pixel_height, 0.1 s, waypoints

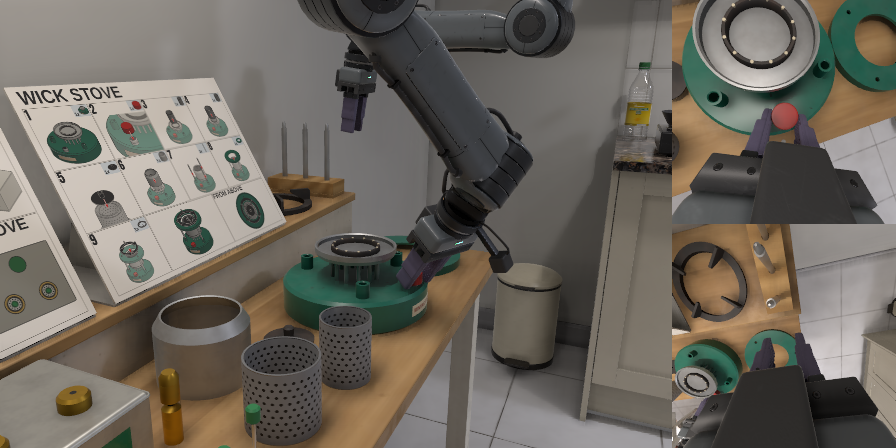R 35 141 1276, -12 99 6, 44 0 90, 32. L 126 328 857, -35 82 46, 79 -1 61, 35. Base. Camera 400, 0 27 96, 100 0 0

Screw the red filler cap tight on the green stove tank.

R351124260500500500500 L412274072500544501496 B500500500
